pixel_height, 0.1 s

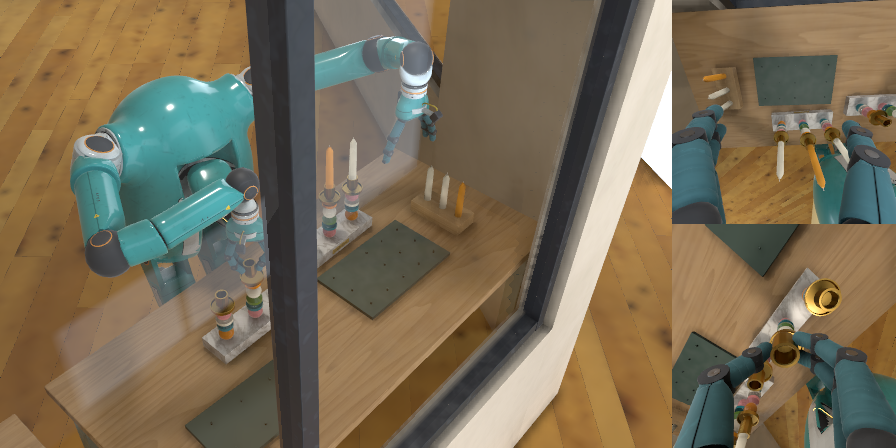R -188 1195 1194, 0 100 -1, -100 0 3, 21, tips 0 -20 146, 12 17 146, -12 18 146. L 184 1037 1447, 0 100 0, -74 0 -67, 126, tips 0 75 145, 12 -74 147, -12 -74 147. Base. Camera 1432, 1 67 75, 100 -1 0

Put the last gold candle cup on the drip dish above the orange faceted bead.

R249259236500485500485t500508497i500495498m500493498 L408144394 B500500500
